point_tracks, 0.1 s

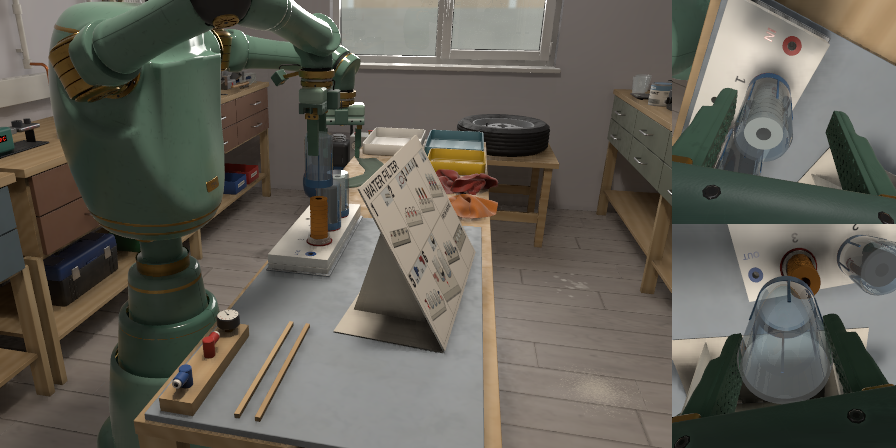R -39 -160 1155, -1 94 35, 19 -35 92, 57. L 13 -178 1408, 0 93 36, 100 0 -1, 67. Base. Camera 539, 0 -93 -36
0: (315.7, 85.0, 1.112)
1: (311.9, 149.2, 1.119)
2: (320.1, 141.0, 1.190)
10: (340.5, 103.0, 1.365)
11: (357.9, 151.6, 1.407)
12: (322.8, 151.6, 1.408)
base: (0.000, 0.000, 0.000)

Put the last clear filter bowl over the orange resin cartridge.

0: (317.2, 95.9, 1.140)
1: (317.4, 158.3, 1.150)
2: (318.8, 150.0, 1.216)
10: (340.6, 103.0, 1.365)
11: (357.9, 151.7, 1.407)
12: (322.9, 151.6, 1.408)
